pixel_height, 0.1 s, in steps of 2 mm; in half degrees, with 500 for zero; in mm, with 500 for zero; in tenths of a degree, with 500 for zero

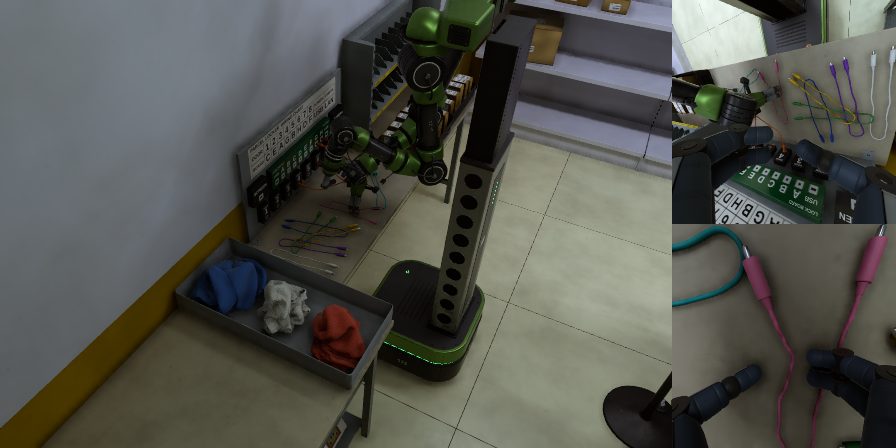R 97 1488 1760, -2 100 -3, -25 -3 -97, 42, tips 0 -30 129, 12 29 131, -12 29 131. L 15 1176 1548, 13 88 45, -63 43 -65, 22, tips 0 20 129, 12 -19 130, -12 -19 131. Base. Camera 1490, 1 67 74, 100 -1 0

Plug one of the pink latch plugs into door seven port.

R356207001500500500504t500496500i500500500m500501500 L337178157500500500501t500500500i500500500m500500500 B500500500
